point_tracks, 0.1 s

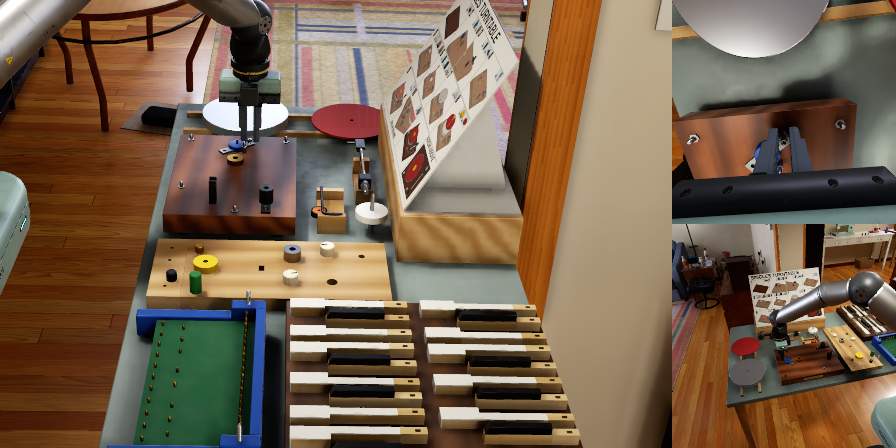R -161 -168 1919, -5 86 51, 100 3 4, 12. Base. Camera 1673, 5 -86 -51
0: (249.4, 73.6, 1.858)
1: (240.6, 133.0, 1.919)
2: (257.8, 133.6, 1.920)
base: (0.000, 0.000, 0.000)

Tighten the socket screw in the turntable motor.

0: (251.0, 73.9, 1.857)
1: (245.9, 132.6, 1.921)
2: (255.4, 134.8, 1.915)
